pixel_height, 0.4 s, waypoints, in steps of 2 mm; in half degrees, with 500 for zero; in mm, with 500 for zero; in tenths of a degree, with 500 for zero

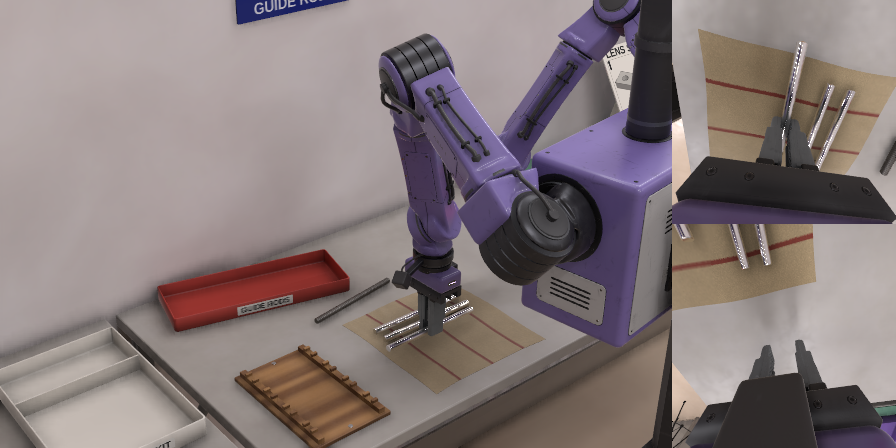R 298 954 1692, 0 100 0, -59 0 81, 32. L 149 978 1483, 0 100 0, -61 0 79, 12. Base. Camera 1815, -1 46 89, 100 2 0

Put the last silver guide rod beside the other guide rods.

R498253430 L436316415501503500495 B500500500
